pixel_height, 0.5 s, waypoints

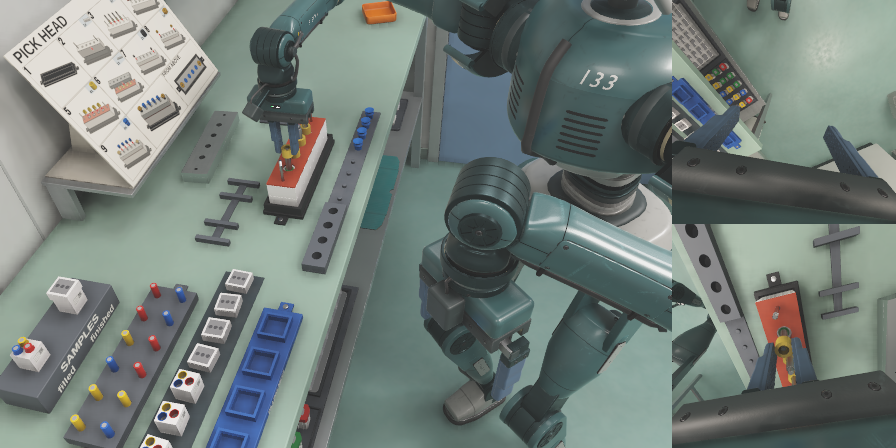R -134 708 930, 0 100 0, -97 0 25, 21. L 107 557 368, 0 100 0, 51 0 -86, 110. Base. Camera 822, -4 70 71, 100 6 0

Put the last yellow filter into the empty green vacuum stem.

R287151100500500500490 L463344265 B500500500
